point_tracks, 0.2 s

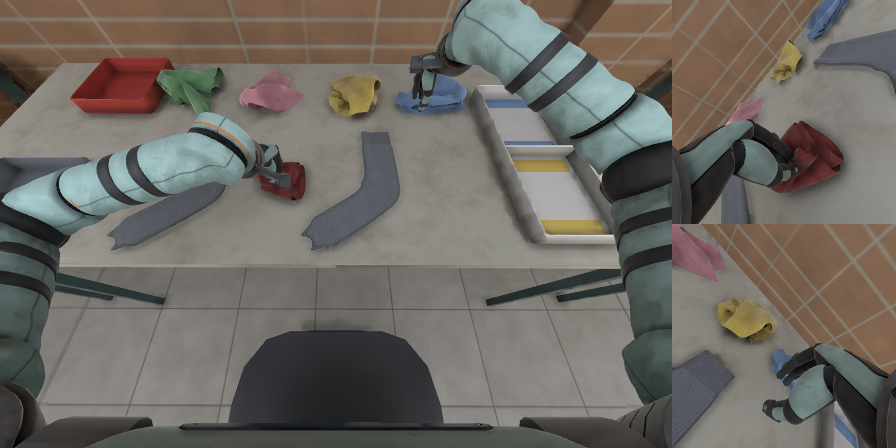R 187 -277 507, 0 46 89, 0 -89 46, 31, tips 13 18 104, 18 61 105, 3 61 105. L -131 -99 494, 0 46 89, -9 89 -45, 1, tips 14 -34 103, 18 -49 105, 4 -48 104. Base. Head 0 49. Camera 446, 0 -46 -89
0: (440.8, 35.3, 0.400)
1: (420.4, 106.6, 0.496)
2: (416.5, 92.2, 0.519)
3: (0.013, 0.018, 0.104)
4: (0.018, 0.061, 0.105)
5: (0.003, 0.061, 0.105)
10: (258.2, 133.2, 0.387)
11: (273.7, 181.6, 0.489)
12: (275.7, 173.8, 0.498)
13: (0.014, -0.034, 0.103)
14: (0.018, -0.049, 0.105)
15: (0.004, -0.048, 0.104)
base: (0.000, 0.000, 0.000)
head: (0.000, 0.849)

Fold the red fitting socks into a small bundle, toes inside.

10: (257.8, 134.6, 0.385)
11: (273.5, 182.7, 0.487)
12: (275.4, 175.3, 0.496)
13: (0.014, -0.041, 0.100)
14: (0.017, -0.043, 0.103)
15: (0.004, -0.046, 0.103)
